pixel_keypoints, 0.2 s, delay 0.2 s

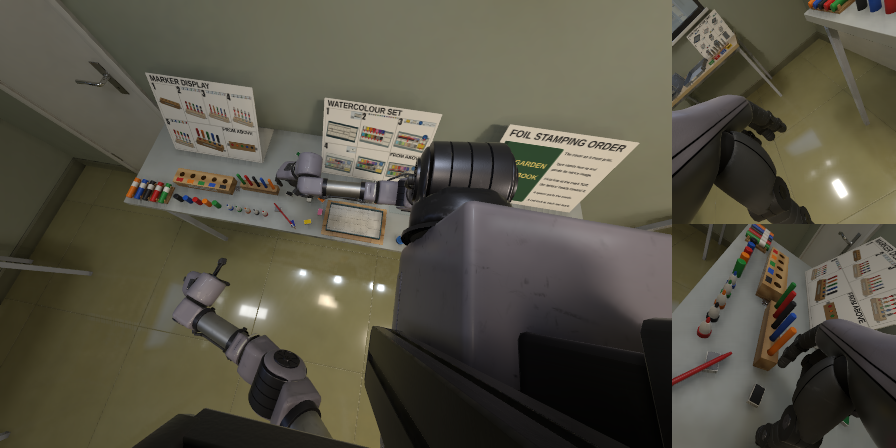R -179 -148 885, 0 32 95, -89 -43 15, 45, tips 15 5 124, 24 87 126, 5 44 75, -11 40 66, -27 38 60. L -449 204 804, 0 31 95, 98 18 -6, 96, tips 15 12 123, 26 -105 124, 5 -106 125, -16 -106 122, -40 -102 103. Base. Camera 888, 0 -31 -95

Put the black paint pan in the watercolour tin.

R444426563456453557446444555t500511500i499489500m500500499r500500499l500500499 L355579500390588500360578500 B500500500
